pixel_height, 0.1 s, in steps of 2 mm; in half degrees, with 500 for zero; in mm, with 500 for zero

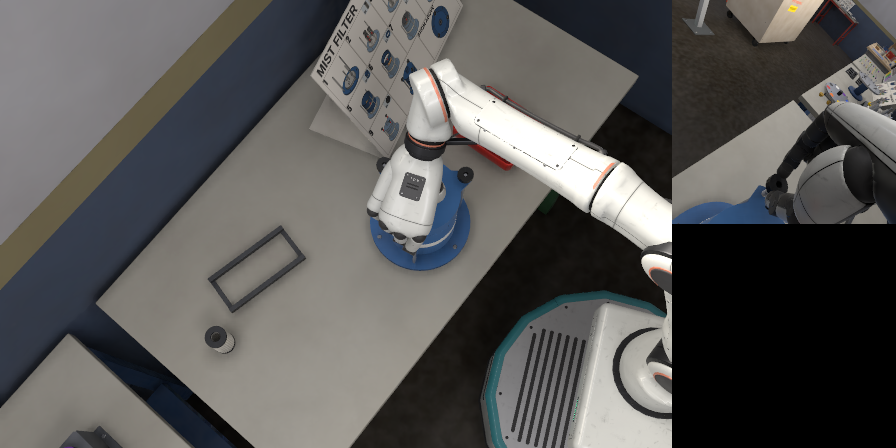R 30 1227 393, -3 100 1, -36 0 -93, 7, tips 22 48 176, 22 91 178, 10 63 90, -14 61 80, -32 60 73. Camera 2308, -9 95 31, 100 9 0

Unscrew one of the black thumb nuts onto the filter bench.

R415228543500500500493t506548477i510450475m500500500r500500500l501500500
